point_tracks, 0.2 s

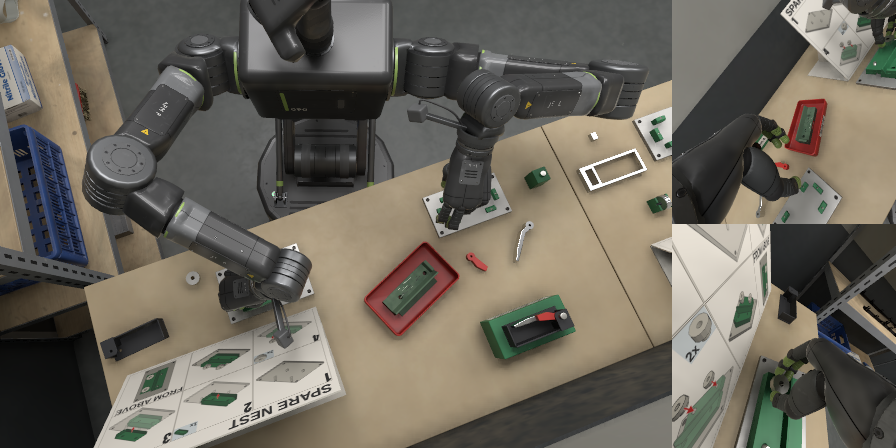R -183 159 943, 0 23 97, -99 12 -3, 21, tips 16 26 124, 24 62 125, 6 63 125, -10 43 56, -22 41 51. L 204 -44 850, 0 23 97, 9 -97 23, 52, tips 15 -13 124, 23 -80 125, 6 -81 125, -10 -41 66, -21 -39 59. Base. Camera 1009, 0 -23 -97
0: (234.0, 295.0, 0.826)
1: (256.4, 298.4, 0.943)
2: (236.7, 300.9, 0.942)
3: (0.016, 0.026, 0.124)
4: (0.024, 0.062, 0.125)
5: (0.006, 0.063, 0.125)
6: (-0.010, 0.043, 0.056)
7: (-0.022, 0.041, 0.051)
10: (461.6, 178.7, 0.734)
11: (444.8, 181.4, 0.859)
12: (443.5, 218.2, 0.842)
13: (0.015, -0.013, 0.124)
14: (0.023, -0.080, 0.125)
15: (0.006, -0.081, 0.125)
16: (-0.010, -0.041, 0.066)
17: (-0.021, -0.039, 0.059)
base: (0.000, 0.000, 0.000)

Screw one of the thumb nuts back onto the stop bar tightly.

0: (234.5, 294.2, 0.827)
1: (253.3, 299.3, 0.944)
2: (240.8, 298.0, 0.944)
3: (0.016, 0.040, 0.121)
4: (0.022, 0.054, 0.123)
5: (0.005, 0.052, 0.121)
7: (-0.021, 0.041, 0.051)
10: (461.7, 178.6, 0.734)
11: (444.8, 181.4, 0.859)
12: (443.6, 218.0, 0.843)
15: (0.006, -0.081, 0.126)
16: (-0.010, -0.041, 0.067)
